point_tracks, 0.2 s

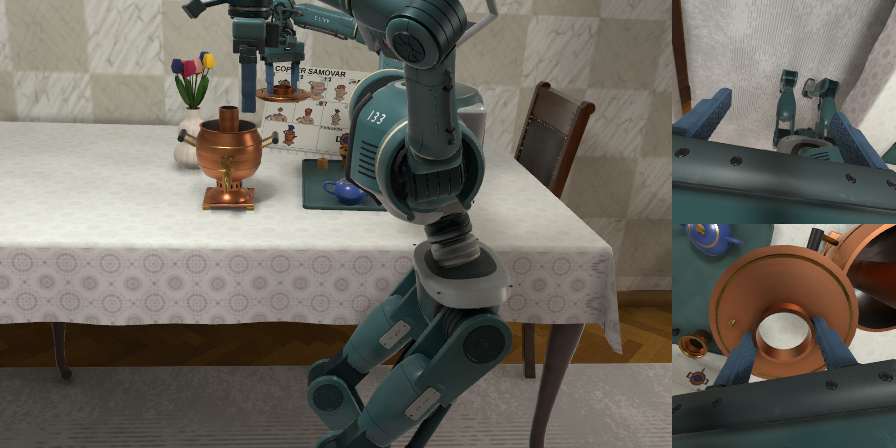R -145 -368 1950, -4 93 37, -84 18 -52, 62. L -136 -200 1128, -5 93 37, -10 -37 92, 110. Base. Camera 1466, 5 -93 -37
0: (281.7, 41.5, 1.906)
1: (294.5, 85.7, 1.971)
2: (267.8, 88.1, 1.929)
10: (248.6, 15.7, 1.084)
11: (248.9, 87.0, 1.188)
12: (247.7, 104.2, 1.068)
base: (0.000, 0.000, 0.000)

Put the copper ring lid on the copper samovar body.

0: (267.6, 39.3, 1.881)
1: (279.5, 84.3, 1.945)
2: (254.6, 86.2, 1.907)
10: (248.7, 15.4, 1.084)
11: (249.0, 86.7, 1.188)
12: (247.8, 103.9, 1.068)
